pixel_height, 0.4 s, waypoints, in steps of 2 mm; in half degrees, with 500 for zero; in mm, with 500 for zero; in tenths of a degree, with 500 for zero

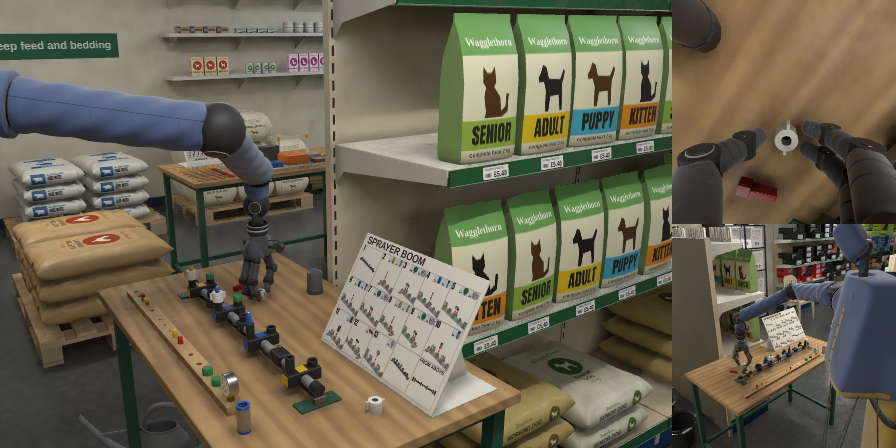R -236 708 1742, 0 100 0, -45 0 -89, 43, tips 0 -33 176, 15 32 178, -15 32 178. Base. Camera 1584, 0 28 96, 100 1 0

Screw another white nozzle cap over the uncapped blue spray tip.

R260289438500500500485t500507500i500491500m500491500
